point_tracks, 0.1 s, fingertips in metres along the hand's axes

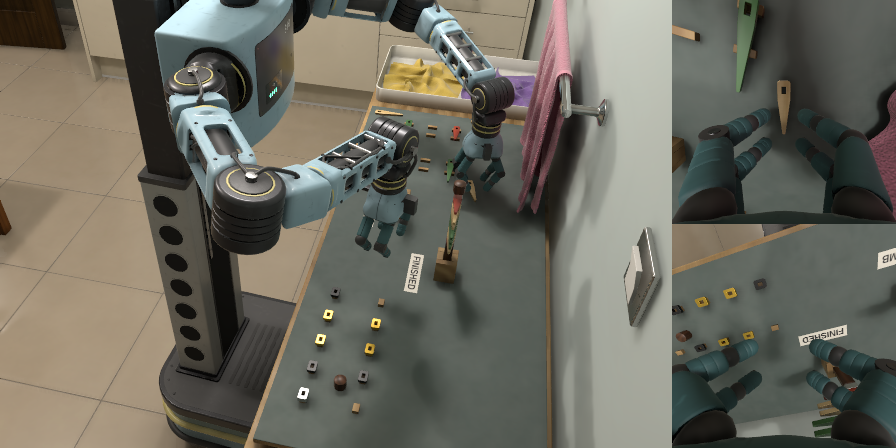R 86 35 1213, -1 75 66, 46 -58 67, 46, tips 19 -31 115, 19 31 115, -19 31 115, -19 -31 115. L 316 -97 1516, -2 75 66, 100 -1 4, 27, tips 19 22 131, 19 -21 131, -19 -21 131, -19 21 131. Base. Camera 976, 2 -75 -66
0: (386.9, 190.2, 1.134)
1: (375.1, 253.2, 1.191)
2: (390.2, 231.4, 1.235)
3 thumb: (0.019, -0.031, 0.115)
4 index: (0.019, 0.031, 0.115)
5 middle: (-0.019, 0.031, 0.115)
6 ring: (-0.019, -0.031, 0.115)
10: (483.4, 135.6, 1.437)
11: (485.1, 179.8, 1.517)
12: (464.6, 180.1, 1.515)
13 thumb: (0.019, 0.022, 0.131)
14 index: (0.019, -0.021, 0.131)
15 middle: (-0.019, -0.021, 0.131)
16 ring: (-0.019, 0.021, 0.131)
base: (0.000, 0.000, 0.000)

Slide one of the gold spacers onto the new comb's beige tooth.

0: (386.0, 201.1, 1.127)
1: (370.4, 262.8, 1.187)
2: (392.8, 242.7, 1.226)
3 thumb: (0.019, -0.033, 0.116)
4 index: (0.019, 0.032, 0.115)
5 middle: (-0.019, 0.032, 0.115)
6 ring: (-0.019, -0.032, 0.115)
10: (483.4, 135.5, 1.437)
11: (485.0, 179.8, 1.517)
12: (464.6, 180.1, 1.515)
15 middle: (-0.019, -0.022, 0.131)
